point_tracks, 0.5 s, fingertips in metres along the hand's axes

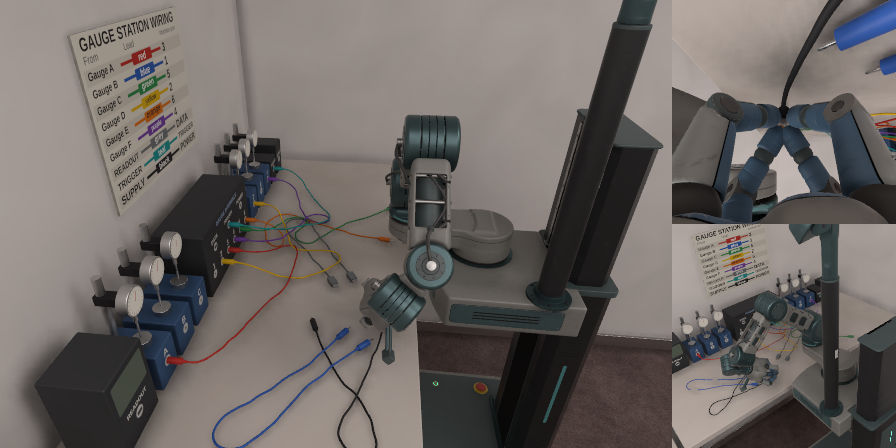R 102 170 984, 3 18 98, -68 -72 15, 7, tips 0 -17 155, 16 0 155, 0 9 152, -10 0 152. Base. Camera 1566, 0 -85 -52
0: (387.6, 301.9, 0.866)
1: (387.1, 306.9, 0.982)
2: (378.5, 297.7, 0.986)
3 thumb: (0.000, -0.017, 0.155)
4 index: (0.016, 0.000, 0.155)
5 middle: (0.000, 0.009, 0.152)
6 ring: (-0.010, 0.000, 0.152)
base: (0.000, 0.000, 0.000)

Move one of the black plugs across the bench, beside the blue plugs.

0: (388.6, 312.0, 0.879)
1: (388.7, 315.3, 0.995)
2: (382.4, 308.3, 0.998)
3 thumb: (0.000, -0.009, 0.152)
4 index: (0.002, 0.000, 0.148)
5 middle: (0.000, 0.003, 0.148)
6 ring: (-0.004, 0.000, 0.149)
